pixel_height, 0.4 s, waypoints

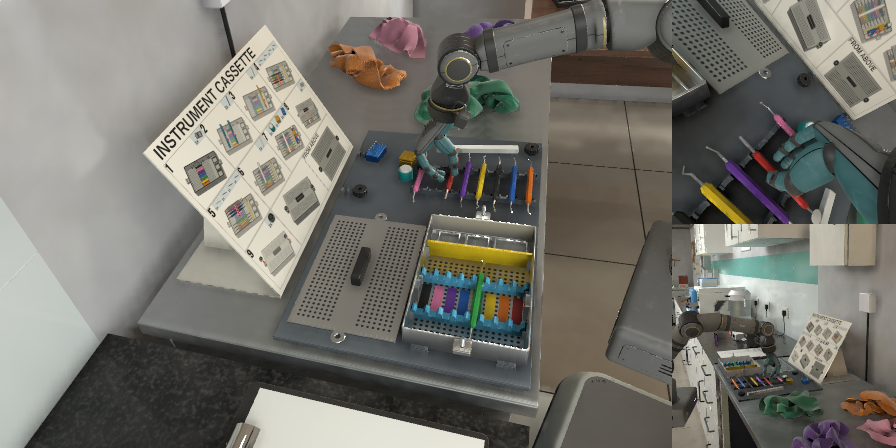R 140 605 789, 43 89 -13, -85 45 27, 14, tips 13 26 104, 18 53 106, 3 53 105. Base. Camera 642, -7 67 74, 99 11 0

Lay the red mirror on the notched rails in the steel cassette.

R448175028500500500499t500500500m500500500 B500500500
